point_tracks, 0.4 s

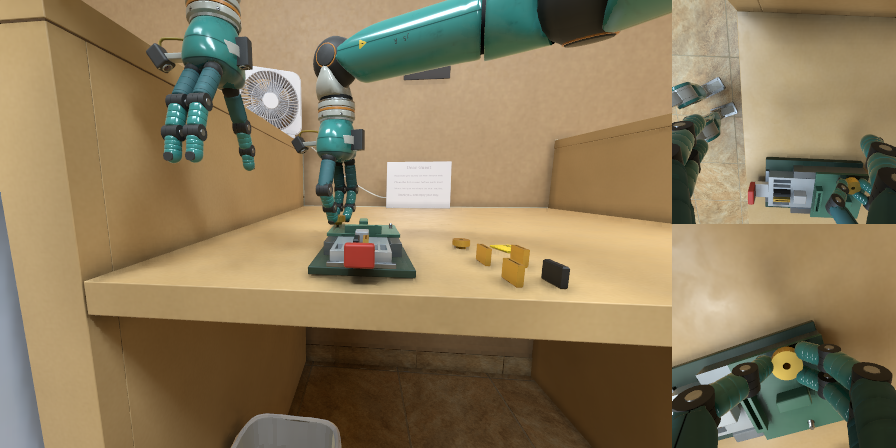R 1 -18 457, 0 99 14, 39 -13 91, 17, tips 0 -17 145, 12 17 147, -12 17 146. L -143 -86 342, 0 99 14, 12 -14 98, 126, tips 0 75 145, 12 -74 147, -12 -74 147. Head -18 8. Camera 964, 0 -99 -14
0: (335.5, 138.7, 0.440)
1: (331.1, 213.5, 0.440)
2: (339.8, 211.4, 0.474)
3: (0.000, -0.017, 0.145)
4: (0.012, 0.017, 0.147)
5: (-0.012, 0.017, 0.146)
10: (215.7, 51.8, 0.326)
11: (247.3, 159.7, 0.414)
12: (182.9, 146.5, 0.271)
13: (0.000, 0.075, 0.145)
14: (0.012, -0.074, 0.147)
15: (-0.012, -0.074, 0.147)
head: (-0.319, 0.141)

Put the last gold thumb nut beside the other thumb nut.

0: (336.7, 138.1, 0.440)
1: (339.4, 212.6, 0.447)
2: (333.9, 211.3, 0.467)
3: (0.000, -0.005, 0.139)
4: (0.012, 0.006, 0.143)
5: (-0.012, 0.007, 0.142)
10: (215.7, 51.9, 0.326)
11: (247.3, 159.8, 0.414)
12: (182.9, 146.6, 0.271)
